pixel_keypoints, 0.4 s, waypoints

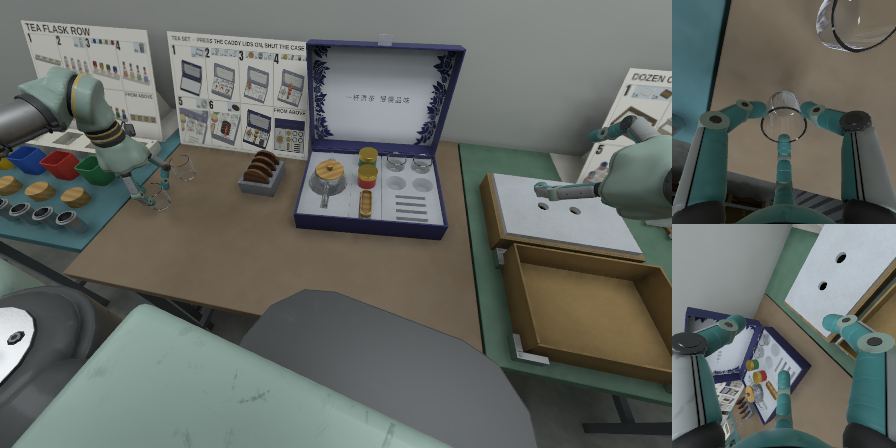R 377 -74 401, 16 -22 96, -16 96 25, 95, tips 0 -56 147, 49 28 147, -48 28 147. L -456 -81 653, 0 61 80, 70 -57 43, 46, tips 0 30 147, 26 -16 146, -28 -16 147. Base. Head 22 52. Camera 522, 0 -61 -79

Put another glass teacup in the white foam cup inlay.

R827433500762365498731483501t500500501i500500500m500500500 L279378473322434472302449481t500491497i490507496m511506496 B500500500 E501500
